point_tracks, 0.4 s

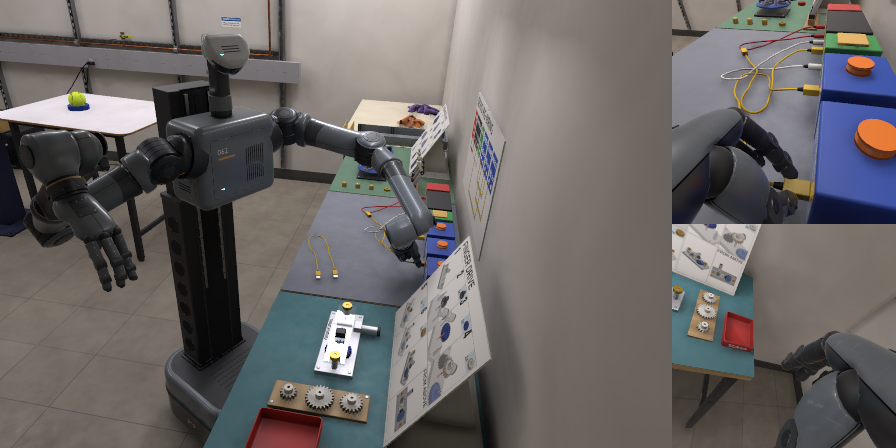R -419 75 842, -4 89 46, 78 32 -54, 96, tips 17 -13 122, 29 106 123, 6 107 125, -18 107 121. L 249 116 1403, 51 72 47, 32 34 -88, 0, tips 14 -37 122, 25 -60 125, 6 -45 64, -14 -43 56. Base. Camera 789, 4 -89 -46
0: (94.8, 204.6, 0.786)
1: (92.7, 252.3, 0.873)
2: (124.6, 275.4, 0.810)
3: (0.017, -0.013, 0.122)
4: (0.029, 0.106, 0.123)
5: (0.006, 0.107, 0.125)
6: (-0.018, 0.107, 0.121)
10: (398.5, 232.9, 1.346)
11: (417.5, 262.0, 1.394)
12: (414.4, 259.2, 1.411)
13: (0.014, -0.037, 0.122)
14: (0.025, -0.060, 0.125)
15: (0.006, -0.045, 0.064)
16: (-0.014, -0.043, 0.056)
base: (0.000, 0.000, 0.000)

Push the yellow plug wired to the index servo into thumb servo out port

0: (95.2, 204.8, 0.786)
1: (93.0, 252.5, 0.873)
2: (124.9, 275.6, 0.810)
10: (395.4, 232.0, 1.346)
11: (414.6, 261.3, 1.393)
12: (411.1, 258.2, 1.413)
13: (0.013, -0.035, 0.122)
14: (0.025, -0.064, 0.125)
16: (-0.014, -0.043, 0.057)
